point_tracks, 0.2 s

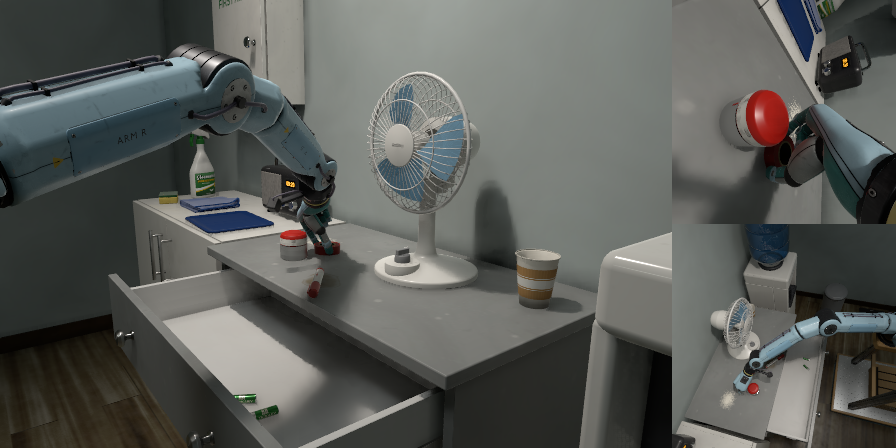R -34 49 1211, 35 86 37, -44 -19 88, 35, tips 15 10 124, 15 75 125, 6 44 64, -10 41 57, -21 40 52. Camera 477, -1 -98 -22
0: (301.3, 199.1, 1.167)
1: (325.4, 246.5, 1.187)
2: (315.7, 241.2, 1.235)
3: (0.015, 0.010, 0.124)
4: (0.015, 0.075, 0.125)
5: (0.006, 0.044, 0.064)
6: (-0.010, 0.041, 0.057)
7: (-0.021, 0.040, 0.052)

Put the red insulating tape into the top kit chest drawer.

0: (300.6, 184.6, 1.159)
1: (323.8, 231.7, 1.186)
2: (316.6, 228.3, 1.221)
3: (0.017, 0.040, 0.119)
4: (0.019, 0.046, 0.117)
5: (0.006, 0.045, 0.063)
6: (-0.011, 0.041, 0.056)
